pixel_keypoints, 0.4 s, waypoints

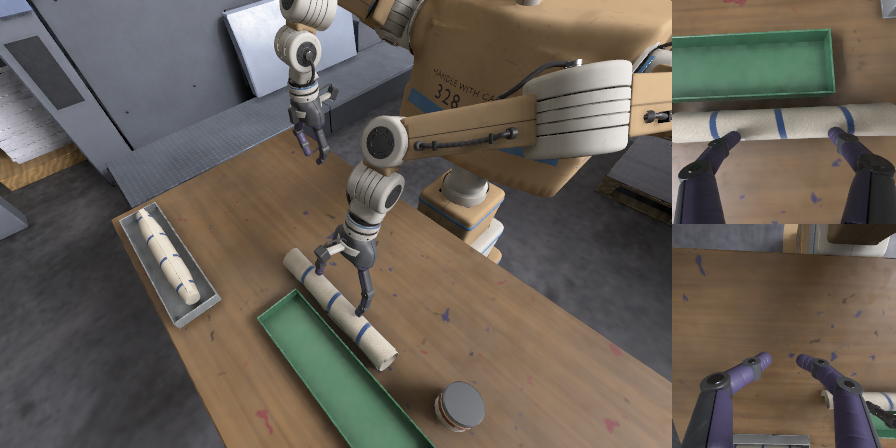R -55 -165 728, 6 64 77, 65 56 -51, 28, tips 0 -23 146, 0 22 146. L 6 127 598, -23 79 57, -65 -56 51, 102, tips 0 60 146, 0 -59 147. Base. Camera 596, -6 -63 -77

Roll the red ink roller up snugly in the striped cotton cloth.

R470326500471390498482402503t500500499i500500500 L522515473487564457522607500t500487500i500521500 B500500500
